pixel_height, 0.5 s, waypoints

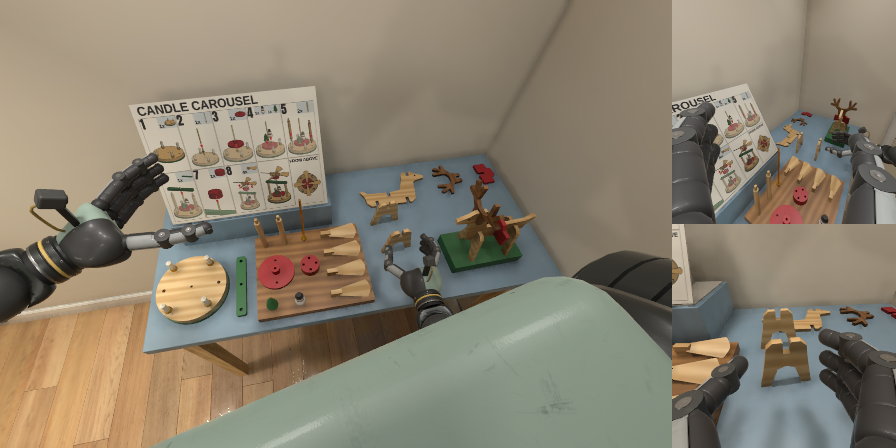R 180 667 372, -11 24 96, 99 -6 13, 71, tips 0 -46 145, 23 42 146, 0 43 147, -23 44 147. L -246 364 289, 73 7 68, 68 5 -73, 126, tips 0 76 145, 23 -74 147, 0 -74 147, -23 -74 147. Base. Camera 778, 0 83 55, 100 0 0

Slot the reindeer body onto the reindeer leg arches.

R400210163459518502488t500504500i500497500m500496500r500495500 L174198414499500501500 B500500500
